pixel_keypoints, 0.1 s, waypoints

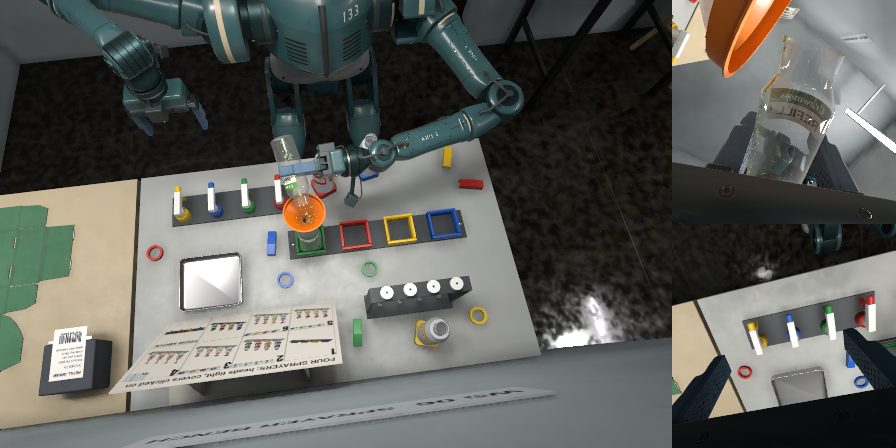R -351 -215 865, 1 34 94, 99 -12 3, 110. L -107 -108 830, -98 18 -11, 12 4 -99, 49. Base. Camera 1021, -1 -34 -94

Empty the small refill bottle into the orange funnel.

R316299500 L504408498448421503448423493
